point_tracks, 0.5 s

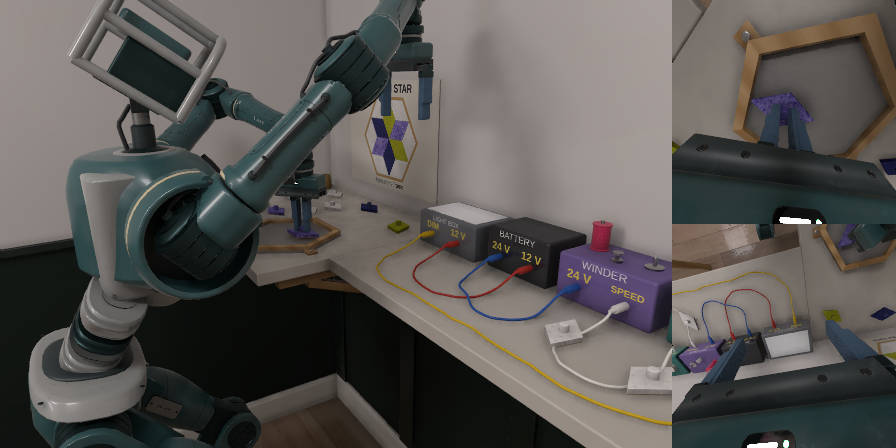R 130 -215 947, 3 96 29, -49 -24 84, 110. L -78 4 1153, 3 96 29, -91 -9 41, 13. Base. Camera 373, -3 -96 -29
0: (403.5, 43.8, 0.912)
1: (424.7, 112.3, 0.893)
2: (383.6, 108.8, 1.002)
10: (298.6, 174.0, 1.118)
11: (295.3, 224.1, 1.160)
12: (307.6, 225.4, 1.147)
base: (0.000, 0.000, 0.000)

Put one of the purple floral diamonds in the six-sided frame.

0: (403.5, 43.7, 0.912)
1: (424.6, 112.2, 0.892)
2: (383.6, 108.8, 1.002)
10: (298.7, 178.0, 1.120)
11: (296.2, 227.9, 1.162)
12: (307.2, 229.2, 1.150)
